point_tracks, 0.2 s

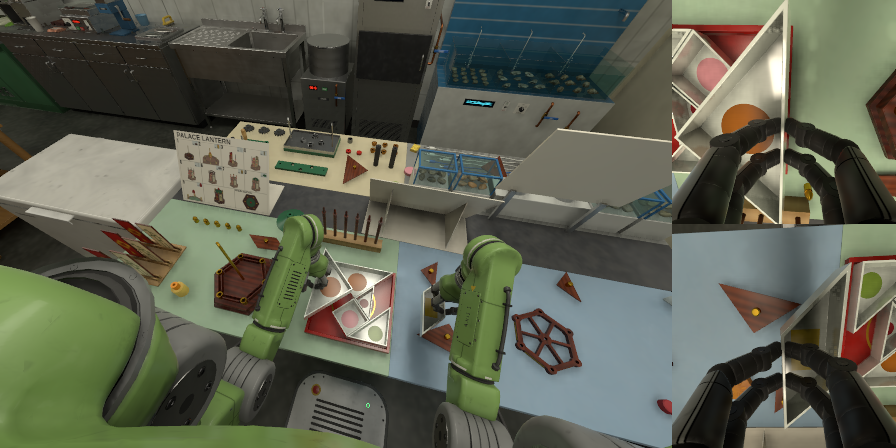R 298 222 656, 0 61 79, -97 -19 15, 0, tips 18 -7 145, 18 6 145, -18 6 145, -18 -6 145. L -63 175 739, 5 62 78, -97 -15 18, 0, tips 19 6 145, 18 -7 146, -18 -7 145, -18 6 146. Base. Camera 1655, 0 -61 -79
0: (461.3, 286.0, 0.561)
1: (446.9, 304.4, 0.654)
2: (439.4, 302.7, 0.657)
3: (0.018, -0.007, 0.145)
4: (0.018, 0.006, 0.145)
5: (-0.018, 0.006, 0.145)
6: (-0.018, -0.006, 0.145)
10: (309.6, 260.2, 0.645)
11: (311.5, 278.7, 0.741)
12: (317.7, 279.9, 0.737)
13: (0.019, 0.006, 0.145)
14: (0.018, -0.007, 0.146)
15: (-0.018, -0.007, 0.145)
16: (-0.018, 0.006, 0.146)
base: (0.000, 0.000, 0.000)

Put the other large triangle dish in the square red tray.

3: (0.019, 0.019, 0.129)
4: (0.018, -0.035, 0.111)
5: (-0.018, -0.034, 0.113)
6: (-0.018, 0.034, 0.113)
10: (309.3, 264.4, 0.658)
11: (312.5, 282.1, 0.754)
12: (318.5, 283.3, 0.750)
13: (0.019, -0.022, 0.126)
14: (0.018, 0.036, 0.108)
15: (-0.018, 0.033, 0.114)
16: (-0.018, -0.030, 0.121)
